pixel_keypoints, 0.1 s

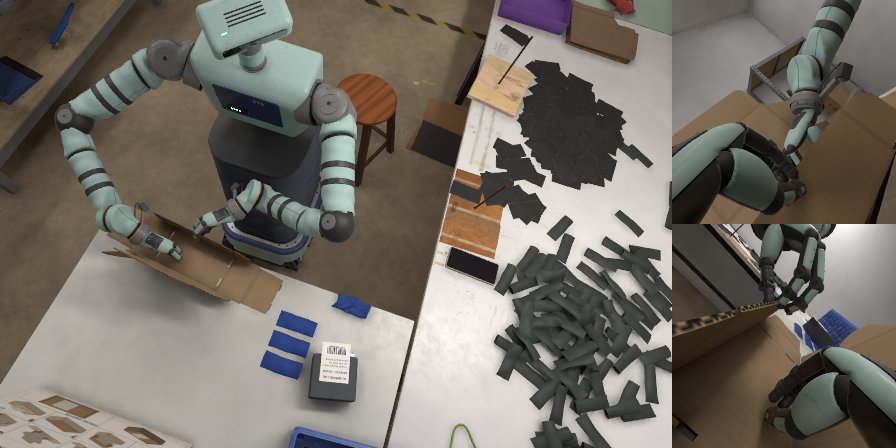R -472 95 1258, 16 52 84, 89 29 -36, 4, tips 12 31 103, 18 47 106, 4 48 106. L -392 29 1232, -58 62 53, 58 -13 80, 5, tips 15 -30 104, 17 -46 103, 3 -51 105. Base. Camera 1992, 10 -41 -91

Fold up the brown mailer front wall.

R321518510337545512347551507t501483504i500500500m500500500 L377481498367520502356524496t497506501i500492502m500497500
